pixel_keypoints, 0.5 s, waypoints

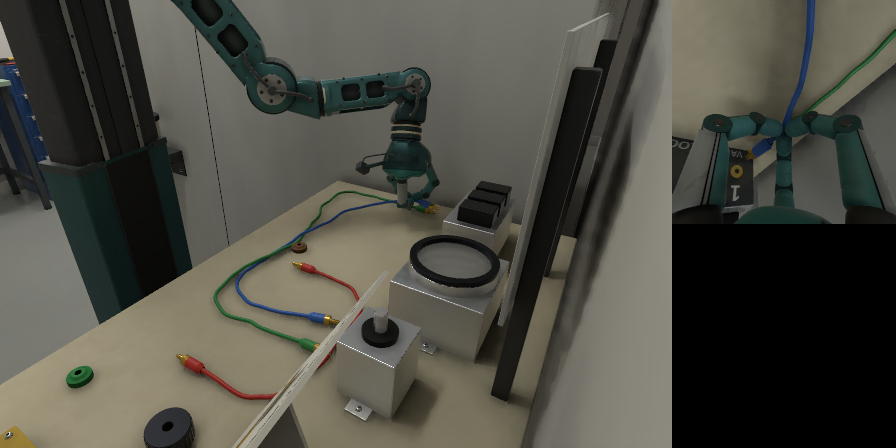R 166 -48 902, 21 72 66, 38 -68 62, 4, tips 0 -11 136, 9 5 136, -7 4 136. Base. Camera 429, -1 -88 -48

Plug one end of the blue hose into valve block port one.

R580408491586478495587470490t500515489i481489483m519489483 B500500500
